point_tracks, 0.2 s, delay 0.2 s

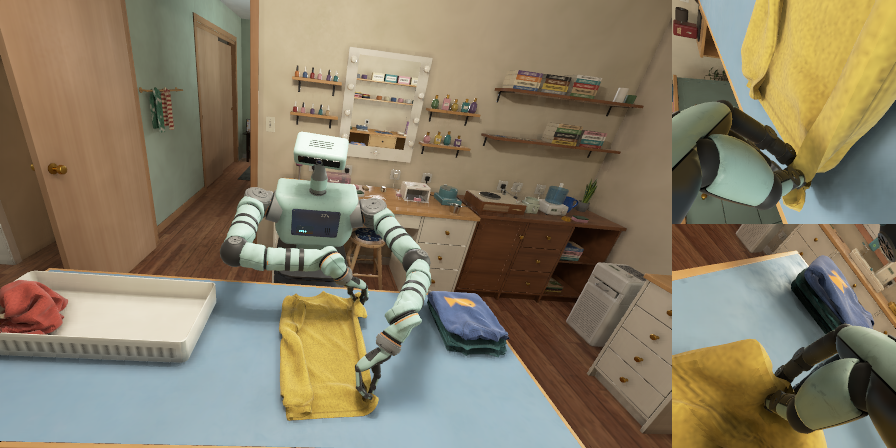R 70 266 1036, -3 91 41, 99 -4 14, 0, tips 13 39 102, 18 49 105, 1 45 103. L 84 419 748, 7 100 -5, 98 -6 17, 0, tips 14 -38 103, 18 -48 106, 2 -41 103. Base. Camera 1514, 11 -91 -41
0: (357.3, 270.9, 0.986)
1: (352.5, 300.6, 1.034)
2: (358.2, 300.2, 1.037)
3: (0.013, 0.039, 0.102)
4: (0.018, 0.049, 0.105)
5: (0.001, 0.045, 0.103)
10: (365.1, 343.1, 0.753)
11: (372.7, 391.6, 0.750)
12: (364.9, 392.9, 0.746)
13: (0.014, -0.038, 0.103)
14: (0.018, -0.048, 0.106)
15: (0.002, -0.041, 0.103)
base: (0.000, 0.000, 0.000)

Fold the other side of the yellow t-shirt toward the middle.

0: (340.6, 266.0, 0.968)
1: (339.2, 296.4, 1.018)
2: (345.1, 295.6, 1.020)
3: (0.018, 0.070, 0.081)
4: (0.016, 0.023, 0.091)
5: (0.004, 0.035, 0.098)
10: (350.9, 340.0, 0.747)
11: (362.5, 388.9, 0.739)
12: (354.7, 390.8, 0.736)
13: (0.018, -0.070, 0.080)
14: (0.016, -0.020, 0.090)
15: (0.004, -0.033, 0.098)
